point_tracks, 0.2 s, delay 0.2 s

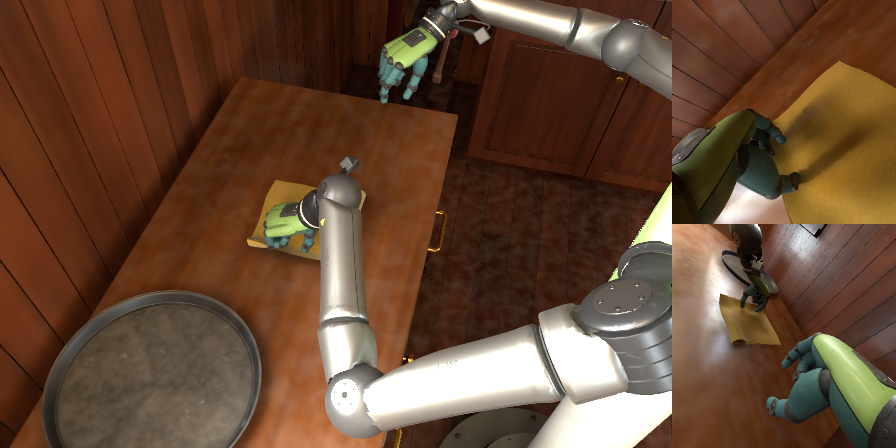R 125 -267 1225, -21 72 66, -81 25 -53, 29, tips 15 17 124, 15 78 125, 6 43 75, -10 40 66, -21 39 60. L -87 37 1144, -1 64 77, 93 29 -23, 28, tips 15 -18 124, 15 -79 125, 6 -43 74, -10 -40 66, -21 -39 60. Camera 927, 0 -63 -78
0: (412.2, 40.7, 1.146)
1: (404.1, 92.7, 1.238)
2: (386.1, 95.8, 1.212)
3: (0.015, 0.017, 0.124)
4: (0.015, 0.078, 0.125)
5: (0.006, 0.043, 0.075)
6: (-0.010, 0.040, 0.066)
7: (-0.021, 0.039, 0.060)
10: (286.3, 200.9, 1.052)
11: (301.3, 245.9, 1.139)
12: (278.5, 238.3, 1.150)
13: (0.015, -0.018, 0.124)
14: (0.015, -0.079, 0.125)
15: (0.006, -0.043, 0.074)
16: (-0.010, -0.040, 0.066)
17: (-0.021, -0.039, 0.060)

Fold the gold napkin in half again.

0: (412.2, 40.7, 1.146)
1: (404.1, 92.8, 1.238)
2: (386.1, 95.9, 1.212)
3: (0.015, 0.016, 0.125)
4: (0.016, 0.079, 0.125)
5: (0.006, 0.043, 0.074)
6: (-0.010, 0.041, 0.066)
10: (308.7, 204.8, 1.048)
11: (322.3, 249.7, 1.135)
12: (299.3, 242.2, 1.147)
13: (0.015, -0.016, 0.124)
14: (0.015, -0.076, 0.125)
